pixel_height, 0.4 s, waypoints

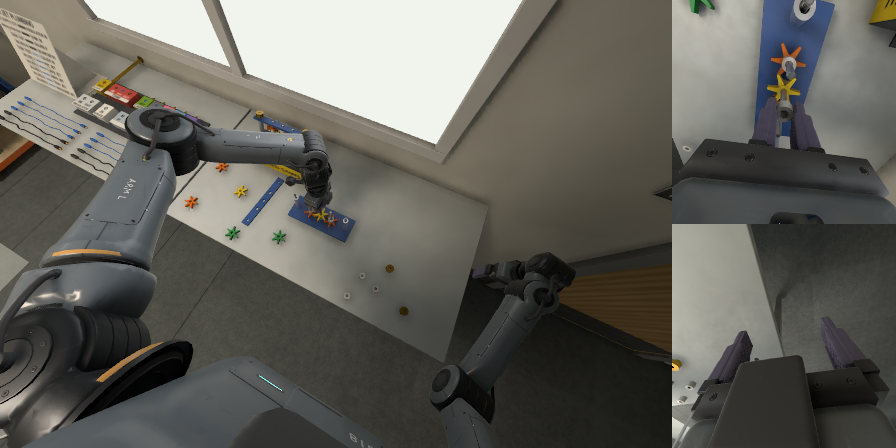R 509 748 90, 0 100 0, 89 0 -46, 94. L -59 731 353, 0 100 0, 45 0 89, 21. Base. Head 28 69. Camera 849, 0 93 36, 100 0 0

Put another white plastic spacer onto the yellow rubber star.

R492280101 L320210081500500500496 B500500500
